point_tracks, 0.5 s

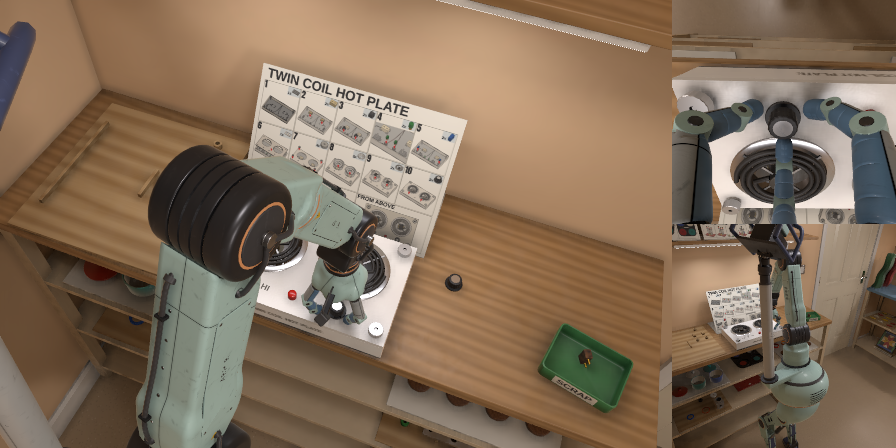R 1 150 1078, -5 59 81, -66 -63 42, 41, tips 0 -30 146, 25 14 146, -23 13 146. Base. Camera 1030, 5 -60 -80
0: (339.4, 270.9, 0.981)
1: (346.9, 317.1, 1.065)
2: (324.9, 294.1, 1.091)
3: (0.000, -0.030, 0.146)
4: (0.025, 0.014, 0.146)
5: (-0.023, 0.013, 0.146)
base: (0.000, 0.000, 0.000)

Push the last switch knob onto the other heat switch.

0: (367.6, 246.1, 0.960)
1: (373.5, 295.7, 1.043)
2: (349.5, 271.9, 1.070)
3: (0.000, -0.031, 0.146)
4: (0.026, 0.015, 0.146)
5: (-0.026, 0.015, 0.146)
